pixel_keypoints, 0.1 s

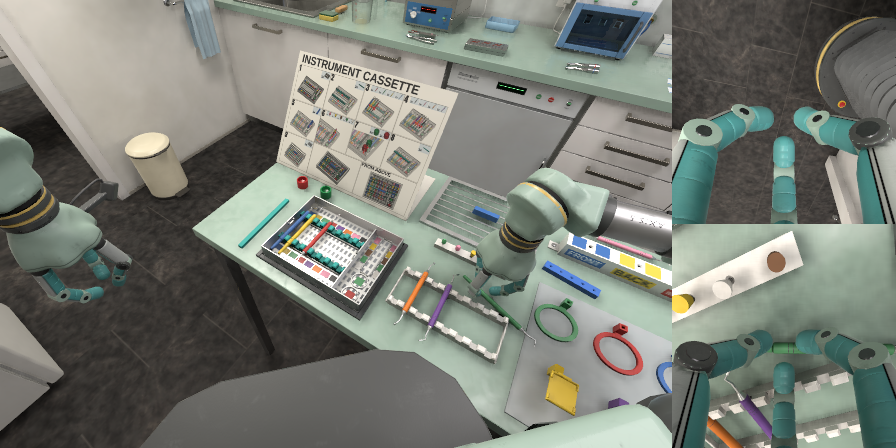R 297 124 617, 0 66 75, 6 75 -66, 23, tips 0 -19 147, 17 10 147, -17 10 146. L -363 89 481, 0 66 75, 99 -12 10, 20, tips 0 18 146, 16 -9 147, -15 -9 147. Base. Head -11 49. Camera 564, 0 -66 -75

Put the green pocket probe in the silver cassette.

R669540510640577511649609505t500500500i500500500m500500500 L215510500284580500254585499t500501501i499500500m500500500 B500500500
